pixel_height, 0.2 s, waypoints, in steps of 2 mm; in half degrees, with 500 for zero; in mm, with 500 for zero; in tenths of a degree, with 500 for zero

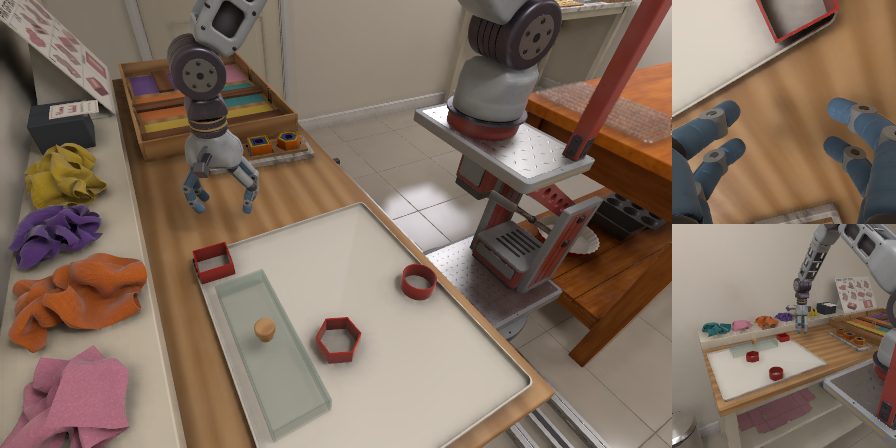R -198 440 551, 0 100 0, -100 0 -3, 71, tips 18 -43 146, 18 43 147, -18 43 146, -18 -43 146. Base. Camera 1359, 3 67 75, 100 -4 0

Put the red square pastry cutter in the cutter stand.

R215221459500469500501t500500500i500500500m500500500r500500500 B500500500
